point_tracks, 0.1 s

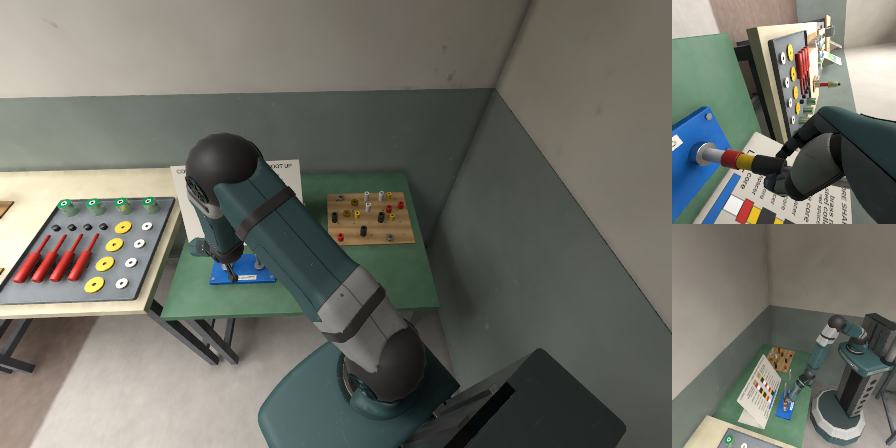R -372 67 924, 0 -3 100, -100 0 0, 12, tips 14 27 125, 15 62 126, 7 45 65. Base. Head -36 52. Camera 1645, 0 -62 -78
0: (195.2, 249.4, 0.804)
1: (218.4, 244.8, 0.924)
2: (208.0, 244.8, 0.924)
3: (0.014, 0.027, 0.125)
4: (0.015, 0.062, 0.126)
5: (0.007, 0.045, 0.065)
base: (0.000, 0.000, 0.000)
head: (-0.621, 0.902)

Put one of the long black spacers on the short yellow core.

0: (193.7, 251.1, 0.792)
1: (218.2, 246.2, 0.912)
2: (205.7, 246.3, 0.912)
3: (0.015, 0.022, 0.125)
4: (0.015, 0.067, 0.126)
